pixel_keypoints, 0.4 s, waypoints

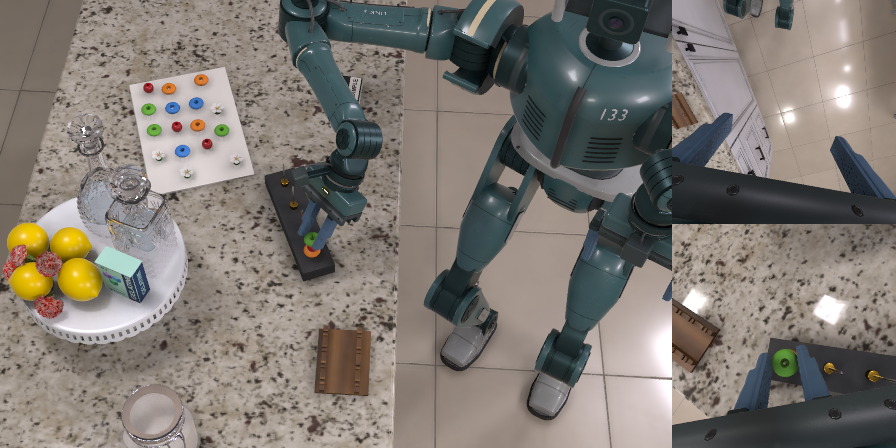R -41 21 1726, -38 75 54, -64 -63 43, 28. L 406 64 1379, 0 56 83, 84 45 -30, 110. Base. Camera 1526, 0 -56 -83

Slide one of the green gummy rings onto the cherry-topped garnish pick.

R502440505487537503465503506 B500500500
